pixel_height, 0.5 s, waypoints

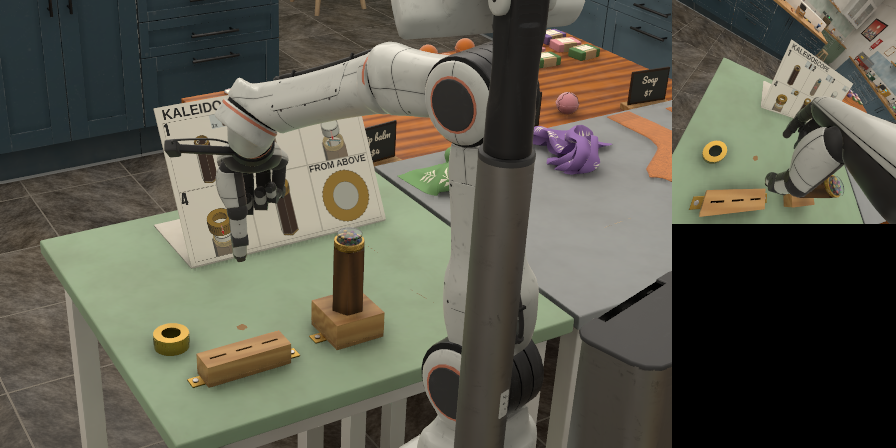R -139 841 1560, 1 100 0, -12 0 99, 51, tips 21 17 177, 21 116 178, 9 62 105, -14 57 94, -30 55 85. Camera 1043, 1 47 88, 100 -2 0

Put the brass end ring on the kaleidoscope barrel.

R173289105500506501499t500500500i500500500m500499500r500500500l500500500
